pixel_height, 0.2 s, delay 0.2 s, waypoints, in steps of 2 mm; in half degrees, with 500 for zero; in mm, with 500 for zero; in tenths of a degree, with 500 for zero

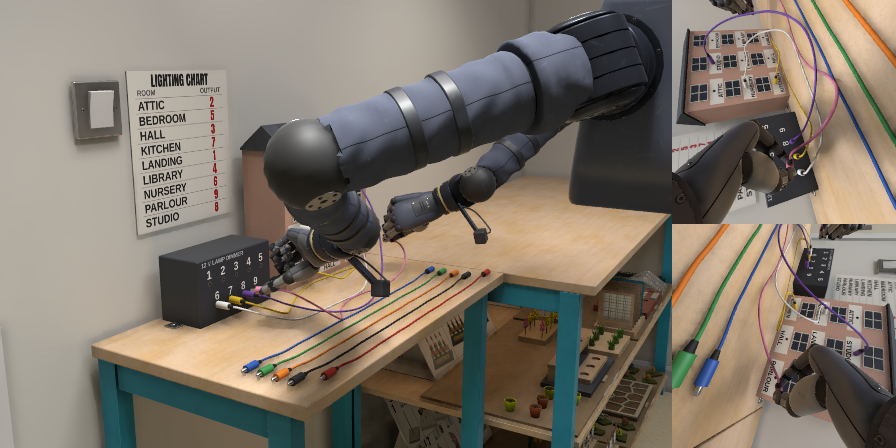R 115 353 1507, -40 58 71, -87 0 -49, 0, tips 15 36 124, 16 58 126, 7 45 64, -10 43 56, -22 42 51. L -115 350 1148, -81 57 8, -8 2 -100, 1, tips 15 -35 124, 16 -57 126, 7 -44 66, -10 -42 58, -21 -41 53. Base. Camera 1199, 0 21 98, 100 1 0

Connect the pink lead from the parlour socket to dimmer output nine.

R386242417500474501501t501507498i501493498m500500502r500499502l500499502 L272285420502525499499t501493498i501507498m500500501r500500501l500501501 B500500500
